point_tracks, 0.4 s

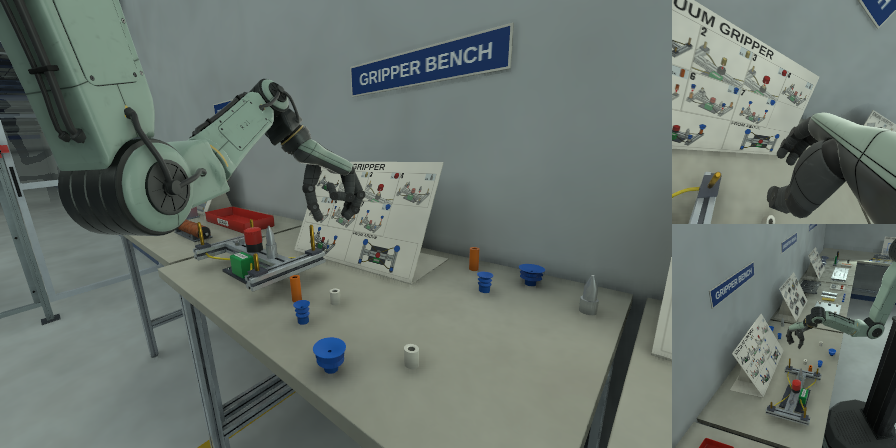R -8 -26 731, 6 97 25, 97 -11 23, 45, tips 19 24 148, 31 88 150, 8 88 150, -13 49 79. Base. Camera 1193, -7 -96 -26
0: (328.4, 156.4, 0.700)
1: (317.3, 212.8, 0.723)
2: (345.6, 209.7, 0.738)
3: (0.019, 0.024, 0.148)
4: (0.031, 0.088, 0.150)
5: (0.008, 0.088, 0.150)
6: (-0.013, 0.049, 0.079)
base: (0.000, 0.000, 0.000)

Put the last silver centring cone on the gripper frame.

0: (374.3, 153.3, 0.662)
1: (362.3, 213.3, 0.682)
2: (389.8, 209.1, 0.703)
5: (0.008, 0.089, 0.150)
